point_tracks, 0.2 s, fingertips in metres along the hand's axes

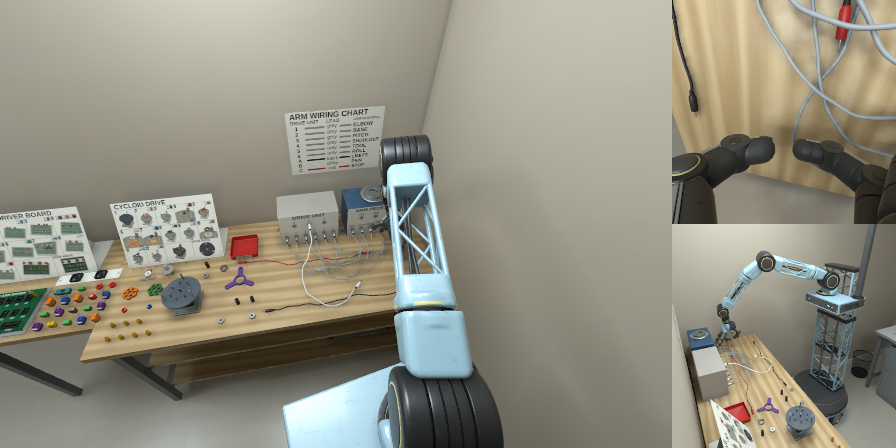R 269 99 1288, 17 81 56, -16 -54 83, 17, tips 0 -21 157, 30 123 158, 0 19 160, -30 125 157. Base. Camera 1074, 0 -70 -71
0: (393.0, 223.5, 1.221)
1: (395.8, 247.4, 1.273)
2: (393.1, 242.5, 1.303)
3 thumb: (0.000, -0.021, 0.157)
4 index: (0.030, 0.123, 0.158)
5 middle: (0.000, 0.019, 0.160)
6 ring: (-0.030, 0.125, 0.157)
base: (0.000, 0.000, 0.000)

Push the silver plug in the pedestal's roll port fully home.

0: (392.6, 222.4, 1.224)
1: (395.4, 246.3, 1.276)
2: (392.7, 241.4, 1.307)
3 thumb: (0.000, -0.021, 0.158)
4 index: (0.030, 0.124, 0.157)
6 ring: (-0.030, 0.124, 0.157)
